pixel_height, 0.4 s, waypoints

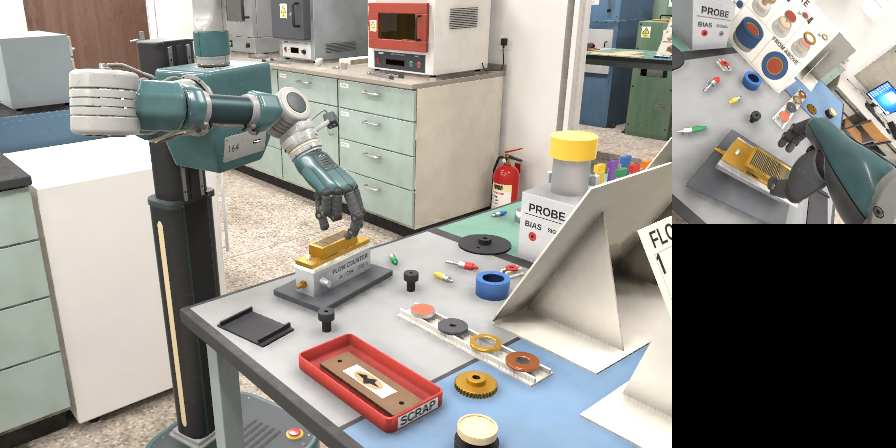R -6 405 1101, 0 100 0, 75 0 -66, 47, tips 15 16 124, 24 77 126, 6 78 126, -10 40 65, -21 39 58. Base. Camera 524, -1 34 94, 100 2 0

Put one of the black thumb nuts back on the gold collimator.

R381227120500500500501t500500500i500500500m500500500r500500500l500500501 B500500500
